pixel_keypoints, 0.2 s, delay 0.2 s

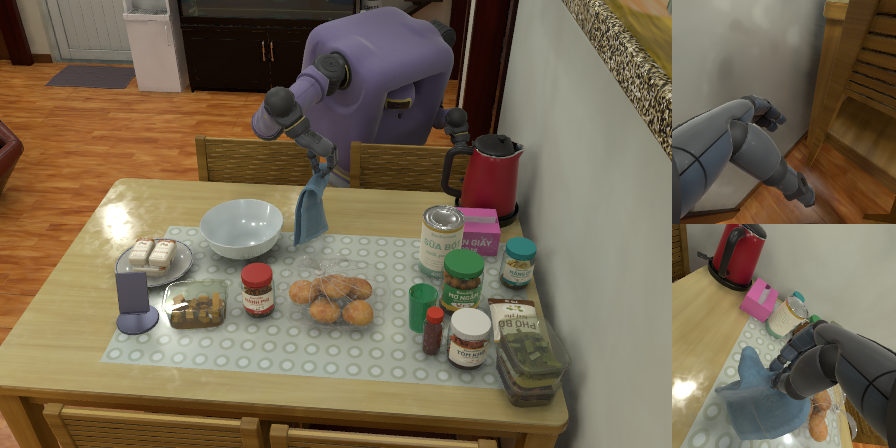R -34 -131 1554, 0 81 59, 94 20 -27, 0, tips 16 29 106, 26 43 107, 7 43 107. L 418 -163 2150, -41 89 21, -84 -46 29, 83, tips 17 11 104, 26 -92 107, 7 -92 107. Camera 1794, 0 -81 -59

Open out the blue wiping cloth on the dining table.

R497387522495449520503450520t505528487i500481488m500489495 L636380500
